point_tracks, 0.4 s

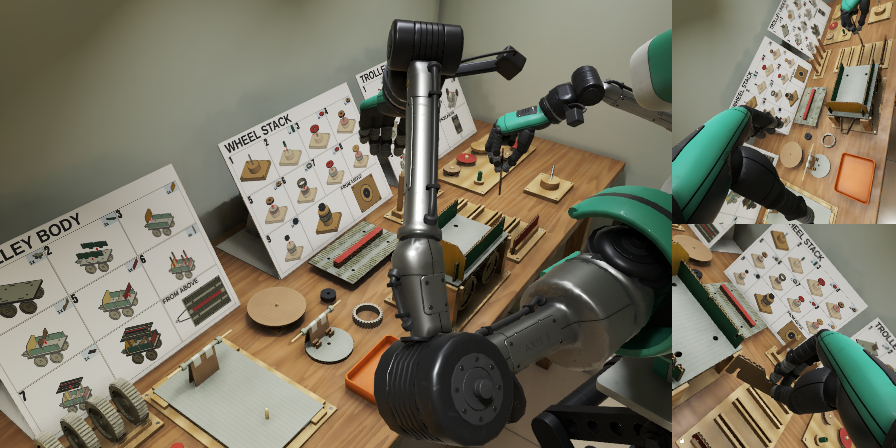R 341 -121 1304, -13 80 58, -96 -26 14, 0, tips 15 39 125, 24 53 126, 7 54 126, -10 42 59, -22 40 54. L 88 -72 830, -1 83 55, 13 55 -83, 96, tips 15 12 123, 21 -106 124, 4 -106 125, -13 -107 122, -28 -104 102. Base. Camera 812, 1 -83 -55
0: (518.9, 111.0, 1.234)
1: (506.2, 165.0, 1.303)
2: (496.5, 162.7, 1.306)
3: (0.015, 0.039, 0.125)
4: (0.024, 0.053, 0.126)
5: (0.007, 0.054, 0.126)
6: (-0.010, 0.042, 0.059)
7: (-0.022, 0.040, 0.054)
10: (408.9, 79.6, 0.764)
11: (412.6, 190.1, 0.783)
12: (393.1, 147.6, 0.878)
13: (0.015, 0.012, 0.123)
14: (0.021, -0.106, 0.124)
15: (0.004, -0.106, 0.125)
16: (-0.013, -0.107, 0.122)
17: (-0.028, -0.104, 0.102)
base: (0.000, 0.000, 0.000)

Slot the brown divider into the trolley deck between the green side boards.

0: (508.1, 117.7, 1.205)
1: (495.7, 173.0, 1.272)
2: (486.1, 172.1, 1.270)
3: (0.016, 0.048, 0.122)
4: (0.023, 0.049, 0.124)
5: (0.006, 0.049, 0.124)
6: (-0.011, 0.042, 0.059)
7: (-0.021, 0.040, 0.054)
10: (409.0, 79.7, 0.764)
11: (412.7, 190.1, 0.783)
12: (393.2, 147.7, 0.878)
